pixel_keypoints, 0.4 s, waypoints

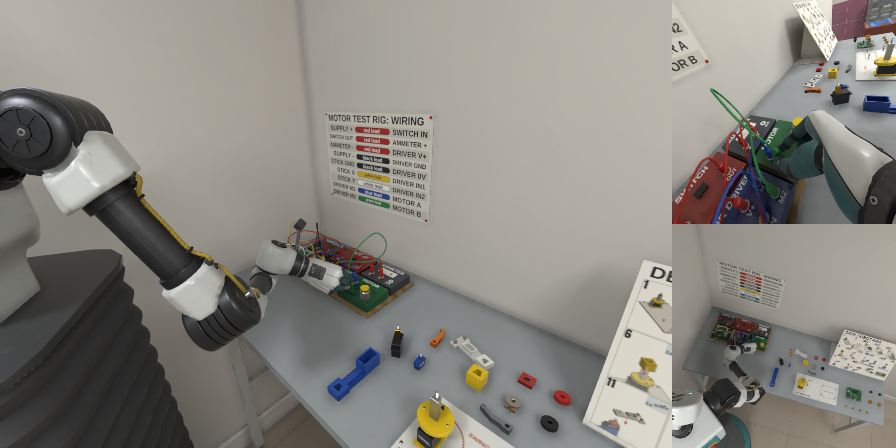R 31 152 921, 54 32 78, 76 21 -61, 1, tips 14 35 125, 16 56 127, 6 45 63, -10 43 56, -22 42 50. Base. Camera 580, -7 -91 -41

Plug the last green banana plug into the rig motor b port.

R486566503508578500512580505t502512497i502488496m500500500r500500500l500500500 B500500500
